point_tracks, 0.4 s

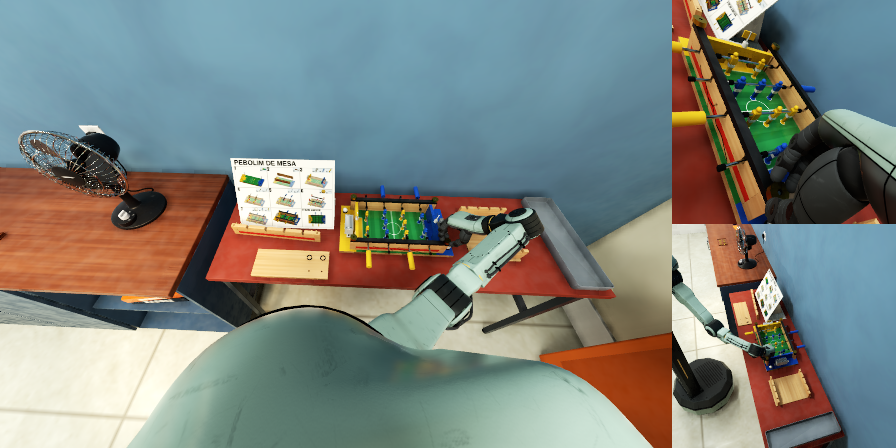R 429 60 852, 1 59 81, -55 -67 49, 17, tips 21 39 148, 31 75 149, 8 74 149, -14 51 67. Base. Head -23 54. Camera 831, 0 -59 -80
0: (462.2, 220.0, 0.754)
1: (451.8, 242.3, 0.843)
2: (444.1, 235.5, 0.861)
3: (0.021, 0.039, 0.148)
4: (0.031, 0.075, 0.149)
5: (0.008, 0.074, 0.149)
6: (-0.014, 0.051, 0.067)
base: (0.000, 0.000, 0.000)
head: (-0.394, 0.935)

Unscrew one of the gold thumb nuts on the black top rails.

0: (462.1, 219.5, 0.756)
1: (452.1, 241.9, 0.844)
2: (443.2, 235.4, 0.861)
3: (0.020, 0.038, 0.148)
4: (0.031, 0.076, 0.149)
5: (0.008, 0.075, 0.149)
